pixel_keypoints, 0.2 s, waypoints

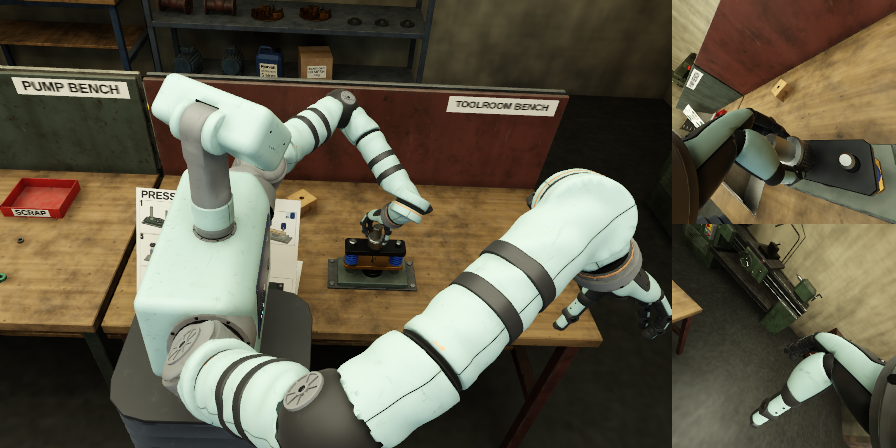R 311 116 591, -4 74 67, 100 3 3, 81, tips 13 -10 103, 18 89 104, 3 90 105. L 108 34 1362, -5 74 67, 68 51 -53, 38, tips 12 -12 104, 17 -63 105, 3 -62 105. Base. Camera 1083, 4 -74 -67

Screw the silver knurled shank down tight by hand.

R813540500 L545466499545524501535510498t502487498i500510498m500506498 B500500500
